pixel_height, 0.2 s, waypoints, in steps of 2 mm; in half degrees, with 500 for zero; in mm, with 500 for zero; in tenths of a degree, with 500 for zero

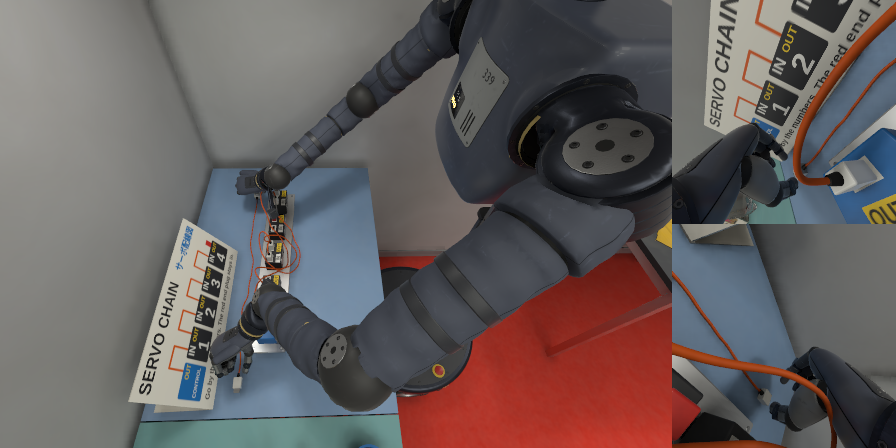R -258 791 707, -4 82 57, -100 0 -6, 17, tips 15 24 124, 15 69 126, 7 44 74, -10 40 66, -22 39 59. L -217 792 157, 5 86 -50, 100 0 9, 16, tips 15 -25 124, 15 -68 125, 7 -43 74, -10 -40 66, -21 -39 59. Base. Camera 1560, 2 81 59, 100 -2 0

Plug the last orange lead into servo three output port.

R254192378500499500501t500500500i500500500m500500500r500500500l500500500 L234373377500501500502t500501500i500499500m500500500r500500500l500500500 B500500500
